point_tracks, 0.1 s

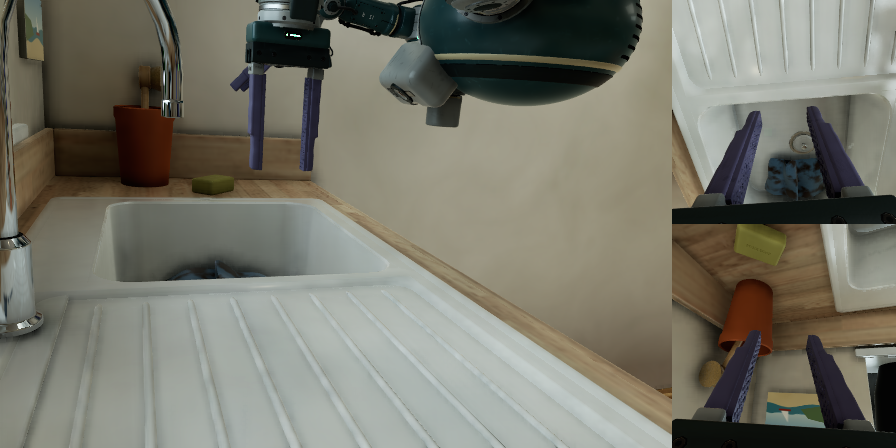R -186 -274 1099, -74 64 22, -10 22 -97, 45. L -59 -71 612, -7 97 23, -94 1 -34, 45. Camera 395, 7 -97 -23
0: (284.2, 40.0, 1.073)
1: (244.6, 83.7, 1.131)
2: (235.7, 82.9, 1.067)
10: (286.5, 43.1, 0.584)
11: (251.3, 156.9, 0.601)
12: (308.9, 158.6, 0.623)

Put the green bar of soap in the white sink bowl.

0: (284.1, 41.1, 1.073)
1: (244.6, 84.7, 1.131)
2: (235.7, 84.0, 1.068)
10: (286.3, 45.1, 0.584)
11: (251.2, 158.7, 0.601)
12: (308.7, 160.4, 0.623)
